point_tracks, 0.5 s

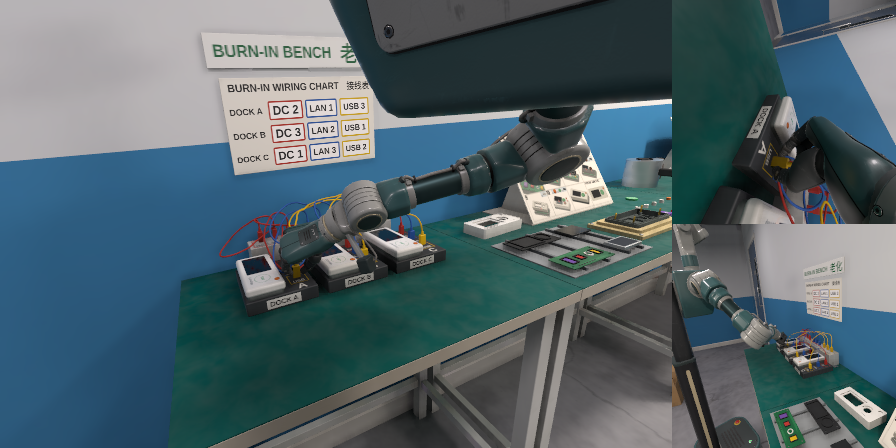R -85 100 670, -20 56 80, -95 9 -31, 7, tips 15 31 125, 15 60 126, 7 45 63, -10 43 56, -22 42 51. Base. Camera 345, -7 -95 -31
0: (302.0, 240.8, 0.574)
1: (301.5, 268.6, 0.674)
2: (289.1, 270.4, 0.666)
3: (0.015, 0.031, 0.125)
4: (0.015, 0.060, 0.126)
5: (0.007, 0.045, 0.063)
6: (-0.010, 0.043, 0.056)
7: (-0.022, 0.042, 0.051)
base: (0.000, 0.000, 0.000)

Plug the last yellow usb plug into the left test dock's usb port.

0: (306.1, 218.3, 0.530)
1: (306.5, 249.4, 0.634)
2: (290.0, 251.3, 0.624)
3: (0.015, 0.025, 0.125)
4: (0.015, 0.068, 0.126)
5: (0.007, 0.043, 0.068)
6: (-0.010, 0.042, 0.061)
7: (-0.021, 0.040, 0.055)
